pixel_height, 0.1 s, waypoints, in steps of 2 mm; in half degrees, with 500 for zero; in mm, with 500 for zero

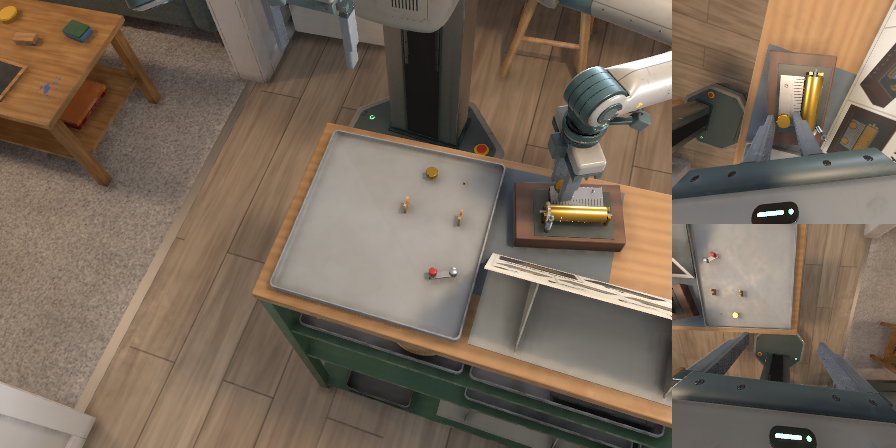R -141 769 764, 0 100 0, -90 0 43, 128. L 294 1014 595, 0 100 0, 10 0 -99, 34. Camera 1955, -12 87 47, 99 14 0

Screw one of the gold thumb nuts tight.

R316049593 L561184470500500500497
